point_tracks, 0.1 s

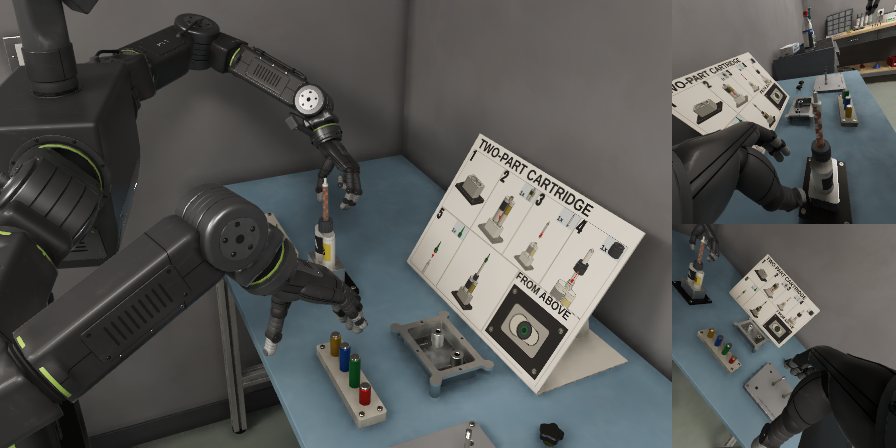R -30 123 765, 0 87 50, 85 -27 46, 81, tips 13 -10 103, 18 89 104, 3 90 105, -11 90 102, -24 88 86. L -5 -47 1317, -22 97 14, -86 -26 44, 42, tips 13 -12 105, 19 -66 105, 6 -66 106, -8 -34 55, -18 -32 50. Camera 772, 0 -87 -50
0: (305.5, 241.0, 0.705)
1: (268.9, 346.4, 0.742)
2: (345.4, 316.1, 0.788)
3: (0.013, -0.010, 0.103)
4: (0.018, 0.089, 0.104)
5: (0.003, 0.090, 0.105)
6: (-0.011, 0.090, 0.102)
7: (-0.024, 0.088, 0.086)
10: (345.9, 139.1, 1.300)
11: (319.2, 195.5, 1.331)
12: (346.2, 203.1, 1.303)
13: (0.013, -0.012, 0.105)
14: (0.019, -0.066, 0.105)
15: (0.006, -0.066, 0.106)
16: (-0.008, -0.034, 0.055)
17: (-0.018, -0.032, 0.050)

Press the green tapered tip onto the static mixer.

0: (305.1, 240.9, 0.705)
1: (268.6, 346.3, 0.742)
2: (345.1, 316.0, 0.788)
10: (327.5, 135.1, 1.315)
11: (305.3, 192.0, 1.351)
12: (332.8, 198.1, 1.328)
13: (0.013, -0.013, 0.105)
17: (-0.017, -0.032, 0.049)
